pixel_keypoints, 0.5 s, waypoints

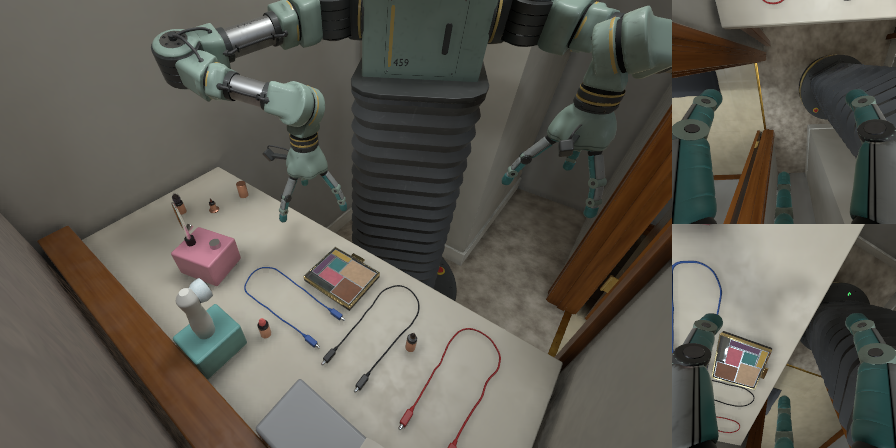R -62 -56 822, 3 73 68, 72 -49 49, 142, tips 0 -82 147, 71 41 147, -71 41 147. L 409 -76 635, 3 73 69, -97 -13 18, 142, tips 0 82 147, 71 -41 147, -71 -41 147. Base. Camera 652, -3 -73 -68

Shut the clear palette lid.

done
